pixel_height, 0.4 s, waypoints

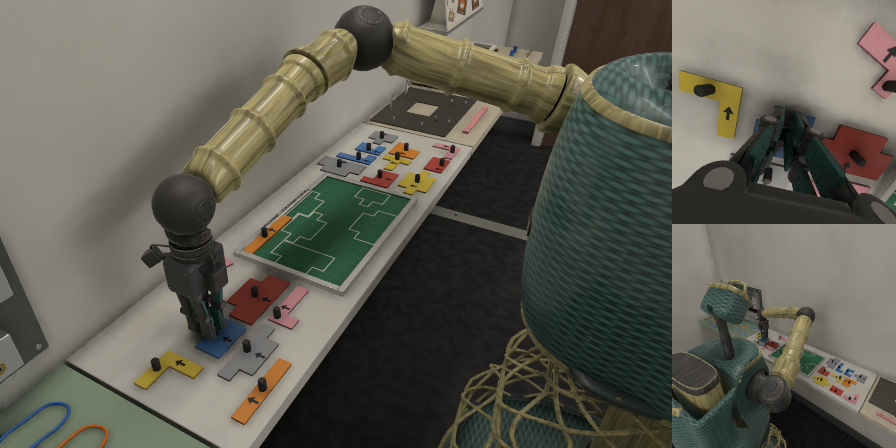R -213 627 620, 0 100 0, 48 0 88, 12. Camera 657, 0 57 82, 100 -1 0

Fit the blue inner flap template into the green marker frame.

R215291079500500500495
